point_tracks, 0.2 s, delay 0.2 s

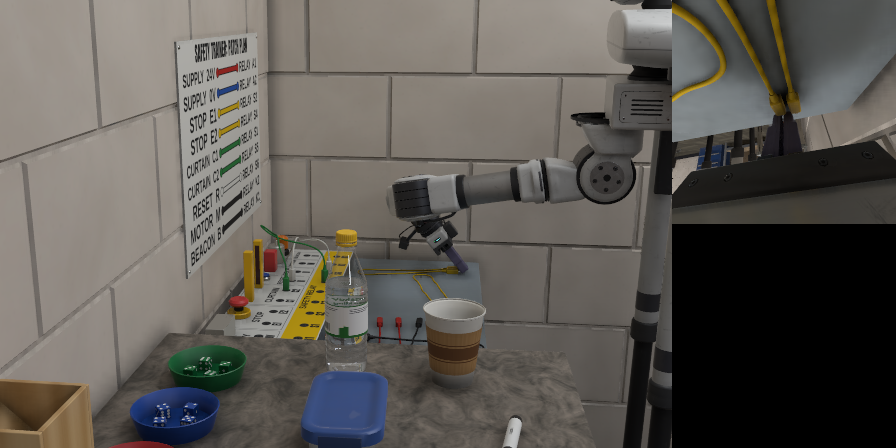R 315 107 2085, 62 77 15, 8 -25 96, 2. Base. Camera 641, 0 -97 -25
0: (432.2, 228.9, 2.067)
1: (461.6, 267.0, 2.075)
2: (461.0, 264.3, 2.096)
base: (0.000, 0.000, 0.000)

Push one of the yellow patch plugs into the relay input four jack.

0: (432.6, 229.9, 2.064)
1: (461.9, 268.2, 2.072)
2: (461.4, 265.8, 2.091)
